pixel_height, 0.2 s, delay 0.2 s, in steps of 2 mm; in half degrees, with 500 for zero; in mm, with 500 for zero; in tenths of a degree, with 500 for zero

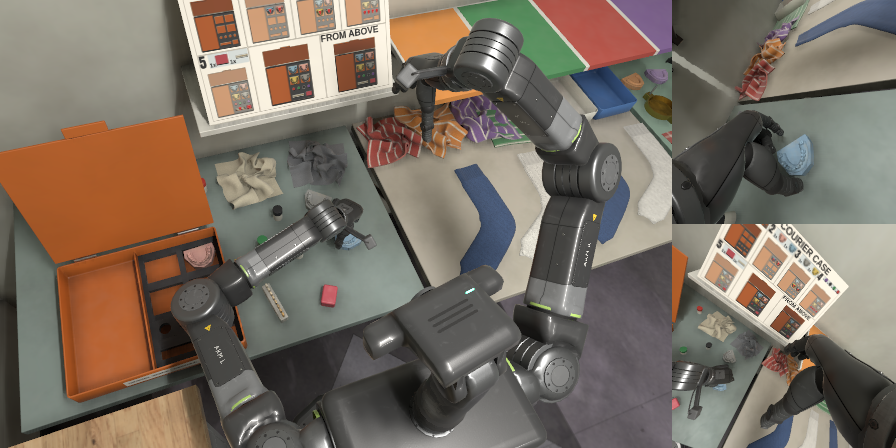R 174 596 590, 0 100 0, -34 0 94, 96, tips 15 -12 123, 21 106 124, 4 106 125, -13 107 122, -28 104 102. L 103 1051 606, 1 100 2, -50 2 -87, 51, tips 14 -2 124, 15 -92 125, 6 -43 74, -10 -40 66, -22 -39 59. Base. Camera 1901, 6 86 51, 100 -7 0

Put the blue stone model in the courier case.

R412109653500500500500 L345236412500501500501t500500500i500500500m500499499r500500500l500500500 B500500500
